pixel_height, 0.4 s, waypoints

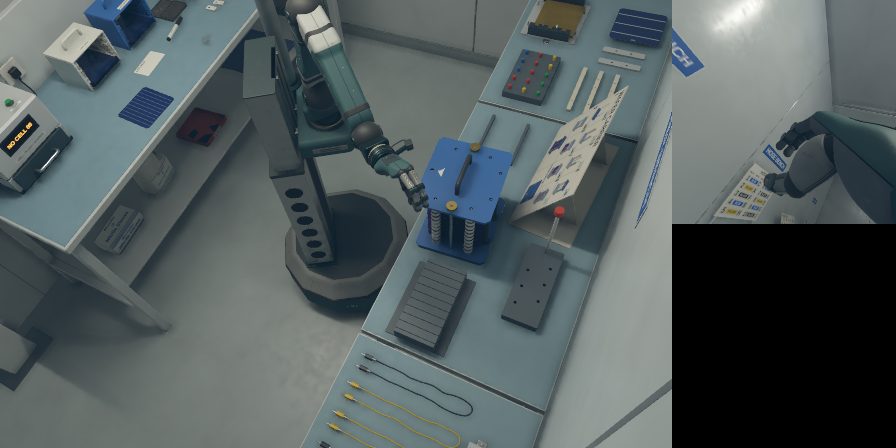R 15 1074 687, 36 49 -80, 20 -87 -45, 37, tips 15 21 124, 24 73 125, 6 73 125. Base. Camera 1564, -14 85 52, 99 16 0

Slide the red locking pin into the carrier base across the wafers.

R475202421539476523499t500500500 B500500500
